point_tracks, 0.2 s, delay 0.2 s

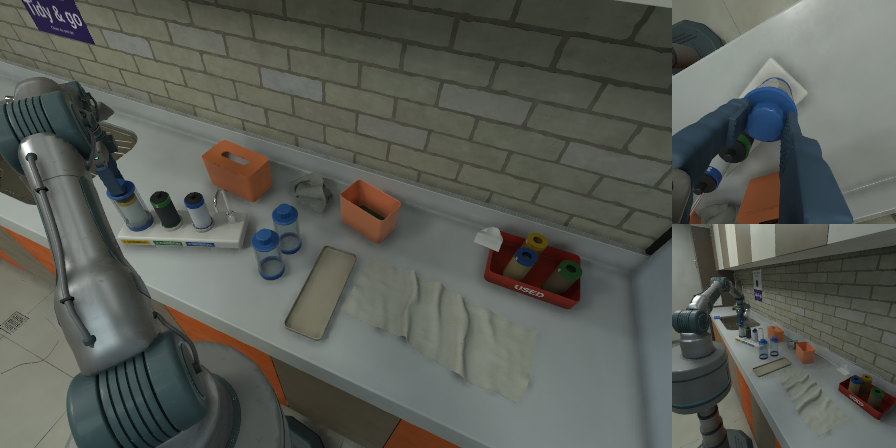R -622 -123 1012, -1 65 76, -39 -70 59, 40. Base. Camera 901, 1 -65 -76
0: (95.0, 145.1, 0.921)
1: (116.4, 186.4, 0.995)
2: (115.8, 172.9, 1.030)
base: (0.000, 0.000, 0.000)

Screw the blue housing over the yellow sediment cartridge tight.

0: (98.1, 144.9, 0.923)
1: (116.4, 185.5, 0.998)
2: (121.4, 173.4, 1.031)
